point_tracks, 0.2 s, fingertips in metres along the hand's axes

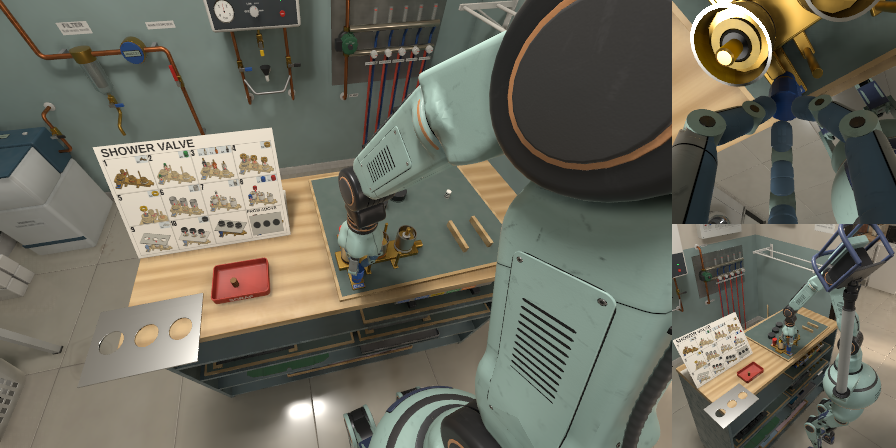R 52 92 654, 1 63 78, 66 59 -48, 14, tips 0 -16 148, 14 8 148, -12 5 147. Base. Head -17 52. Camera 669, 0 -62 -78
0: (360.2, 231.5, 0.561)
1: (352.0, 257.6, 0.662)
2: (361.9, 267.0, 0.646)
3 thumb: (0.000, -0.016, 0.148)
4 index: (0.014, 0.008, 0.148)
5 middle: (-0.012, 0.005, 0.147)
base: (0.000, 0.000, 0.000)
head: (-0.299, 0.901)

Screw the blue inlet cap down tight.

0: (360.7, 231.1, 0.559)
1: (351.0, 259.8, 0.656)
2: (363.0, 264.3, 0.649)
3 thumb: (0.000, -0.013, 0.147)
4 index: (0.011, 0.007, 0.147)
5 middle: (-0.011, 0.006, 0.146)
